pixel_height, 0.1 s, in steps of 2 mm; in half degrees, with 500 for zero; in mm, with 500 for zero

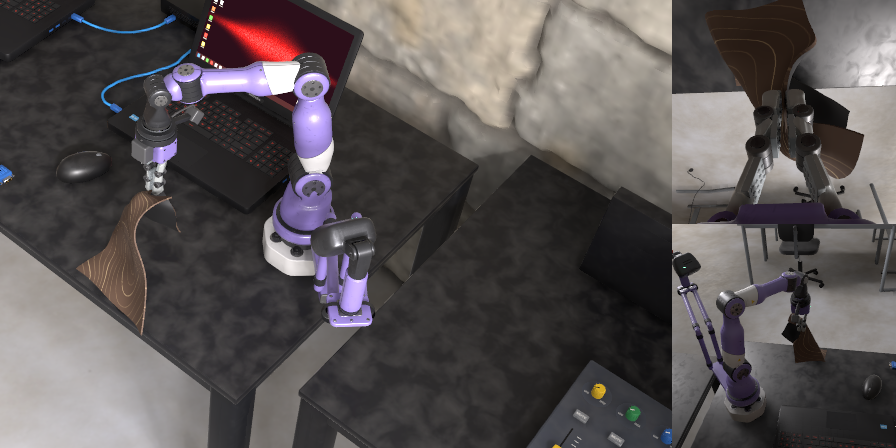R -164 1280 1249, -3 100 -4, 80 0 -60, 3. Camera 2234, 9 73 68, 99 -12 0

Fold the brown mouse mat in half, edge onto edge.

R153184477500500500498
